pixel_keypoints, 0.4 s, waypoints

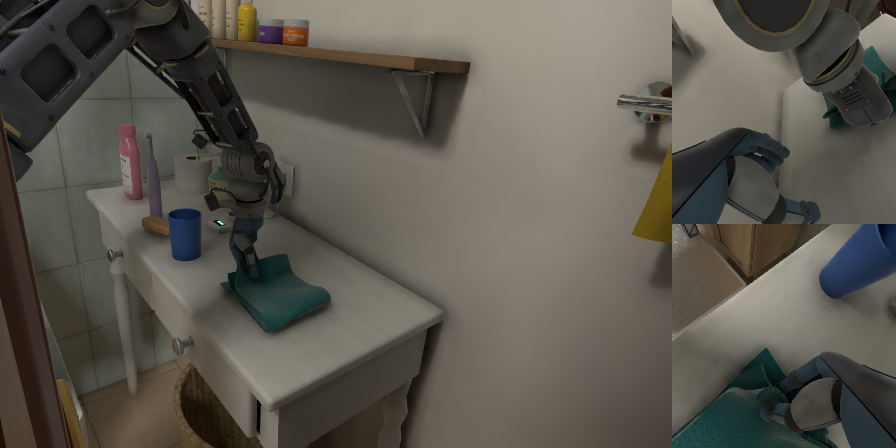R -162 96 818, 32 93 -18, -51 33 80, 1, tips 13 28 105, 18 42 105, 3 40 106, -10 37 100. L -165 -60 930, -5 92 39, -95 -16 25, 55, tips 13 -5 104, 17 -73 105, 4 -73 105, -10 -74 103. Camera 1200, 8 -92 -38

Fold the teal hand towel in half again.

R397485500416570503413573498t502525489i499491495m500497496r499506501 L423376500409454499438461501t500500500i500500500m500500500r500500500
